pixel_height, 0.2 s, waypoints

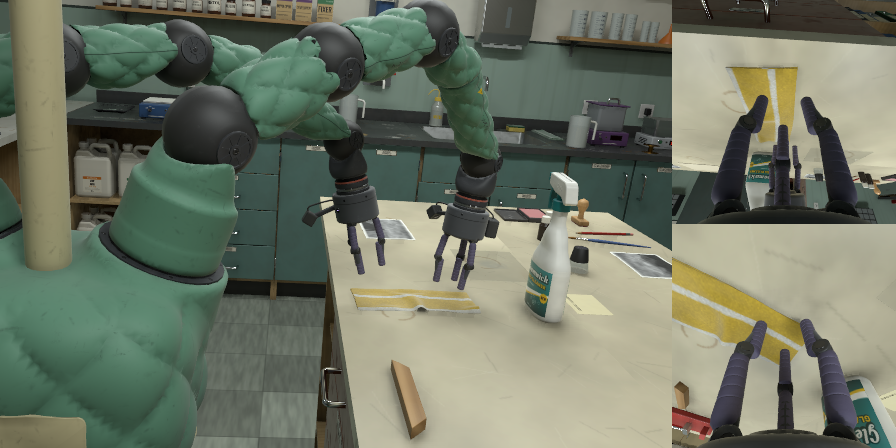R 266 461 1211, -12 99 -5, 44 10 89, 45. L 92 433 1191, 26 97 -3, -54 17 83, 44. Camera 498, 2 29 96, 100 -7 0

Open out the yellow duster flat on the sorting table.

R451278034 L366264059500500500500
